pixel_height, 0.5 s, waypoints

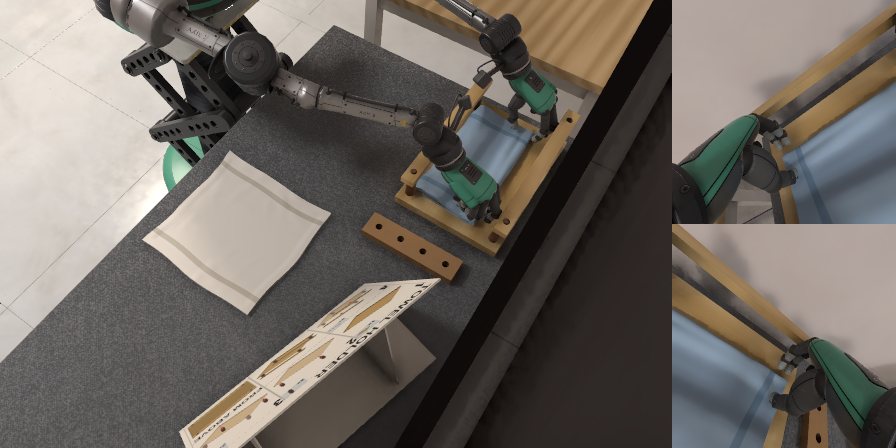R 265 1022 645, 6 100 -4, 82 -7 -57, 35, tips 15 21 125, 24 72 125, 6 72 125, -10 40 66, -22 39 59. L 400 1022 841, 5 100 -4, -82 7 57, 35, tips 15 -22 124, 24 -72 125, 6 -72 125, -10 -40 66, -22 -39 60. Base. Camera 1077, 0 86 51, 100 0 0

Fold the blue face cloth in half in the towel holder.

R471209047t500500500m500500500r500500500l500500499 L525131048500500500501t500500500i500500500r500500500l500500500 B500500500
